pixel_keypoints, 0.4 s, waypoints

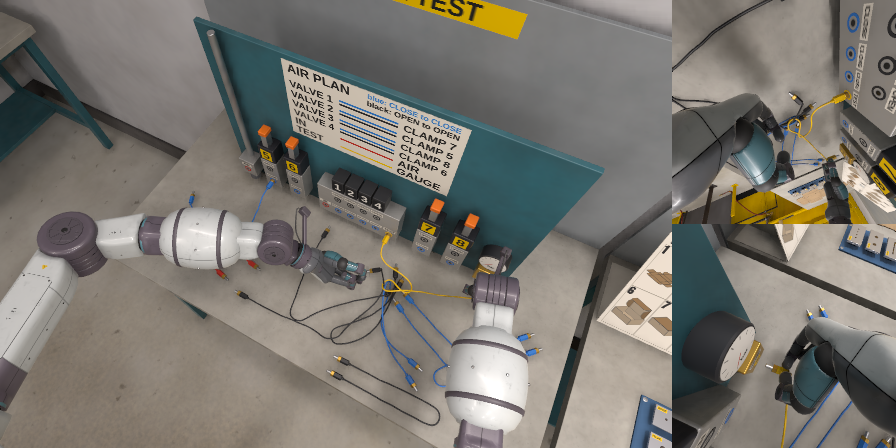R 362 189 1110, -29 0 96, 79 56 24, 0, tips 24 43 133, 27 70 136, 9 56 79. L 76 136 1087, 96 26 -13, 0 -46 -89, 8, tips 24 -38 134, 26 -79 136, 8 -55 93. Base. Camera 1949, -3 -47 -88

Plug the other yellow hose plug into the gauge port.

R670610506635598505641604505t500505498i501495497m500500500 L484559500529574497528582503t499500499i500500500m500500500 B500500500
